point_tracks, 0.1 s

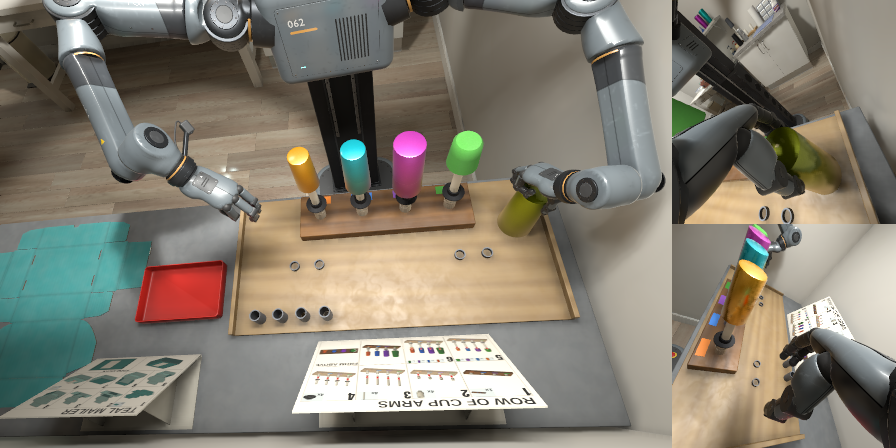R -219 -39 805, 14 42 89, 90 32 -30, 68, tips 17 4 123, 27 89 125, 6 89 125, -13 41 67. L 463 -67 841, 13 44 89, 41 79 -46, 70, tips 17 -3 124, 27 -90 125, 6 -89 125, -13 -40 67. Base. Camera 948, -14 -43 -89
0: (213.9, 177.2, 0.698)
1: (222.0, 199.9, 0.818)
2: (254.0, 212.0, 0.792)
3: (0.017, 0.004, 0.123)
4: (0.027, 0.089, 0.125)
5: (0.006, 0.089, 0.125)
6: (-0.013, 0.041, 0.067)
10: (552.9, 164.4, 0.734)
11: (544.9, 209.2, 0.820)
12: (519.7, 180.4, 0.861)
13: (0.017, -0.003, 0.124)
14: (0.027, -0.090, 0.125)
15: (0.006, -0.089, 0.125)
16: (-0.013, -0.040, 0.067)
base: (0.000, 0.000, 0.000)

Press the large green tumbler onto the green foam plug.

0: (213.8, 177.1, 0.698)
1: (221.9, 199.9, 0.818)
2: (253.9, 212.0, 0.792)
4: (0.028, 0.089, 0.125)
6: (-0.013, 0.040, 0.066)
10: (552.8, 164.3, 0.734)
11: (542.4, 206.1, 0.824)
12: (522.0, 182.9, 0.857)
13: (0.017, -0.009, 0.124)
14: (0.027, -0.084, 0.125)
15: (0.006, -0.083, 0.125)
16: (-0.013, -0.040, 0.066)
